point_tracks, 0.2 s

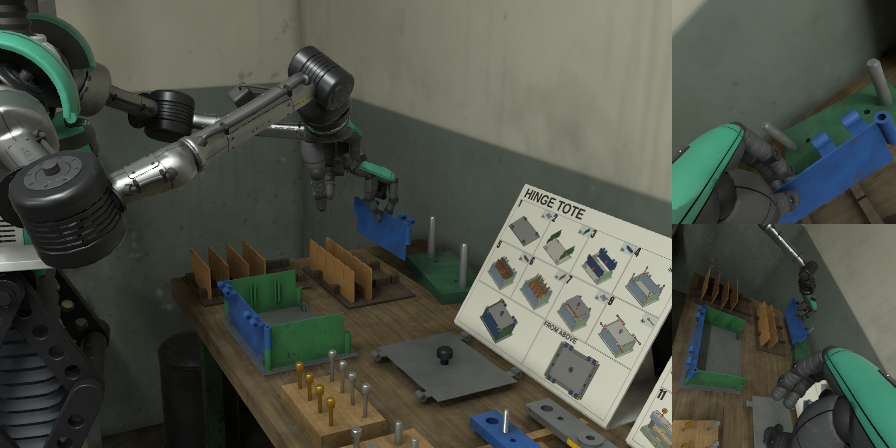R -19 -40 1141, 4 91 42, 6 -42 91, 25, tips 15 27 124, 24 67 125, 6 67 126, -10 41 66, -21 39 59. L 99 -19 1764, 6 94 33, -91 19 -38, 0, tips 15 -40 124, 23 -52 125, 6 -52 125, -10 -42 56, -22 -41 51. Base. Camera 664, 0 -95 -31
0: (317.2, 111.7, 1.091)
1: (320.2, 200.6, 1.121)
2: (322.5, 188.1, 1.162)
3: (0.015, 0.027, 0.124)
4: (0.024, 0.067, 0.125)
5: (0.006, 0.067, 0.126)
6: (-0.010, 0.041, 0.066)
7: (-0.021, 0.039, 0.059)
10: (378.6, 160.8, 1.724)
11: (376.7, 215.2, 1.760)
12: (384.9, 213.5, 1.768)
13: (0.015, -0.040, 0.124)
14: (0.023, -0.052, 0.125)
15: (0.006, -0.052, 0.125)
16: (-0.010, -0.042, 0.056)
17: (-0.022, -0.041, 0.051)
base: (0.000, 0.000, 0.000)

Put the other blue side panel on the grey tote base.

0: (316.8, 111.8, 1.091)
1: (319.9, 200.6, 1.121)
2: (322.2, 188.3, 1.161)
3: (0.015, 0.026, 0.124)
6: (-0.010, 0.041, 0.065)
10: (374.3, 147.1, 1.692)
11: (372.3, 202.8, 1.728)
12: (380.6, 201.2, 1.735)
13: (0.017, -0.057, 0.117)
14: (0.022, -0.044, 0.122)
15: (0.005, -0.043, 0.120)
16: (-0.011, -0.042, 0.056)
17: (-0.021, -0.041, 0.052)
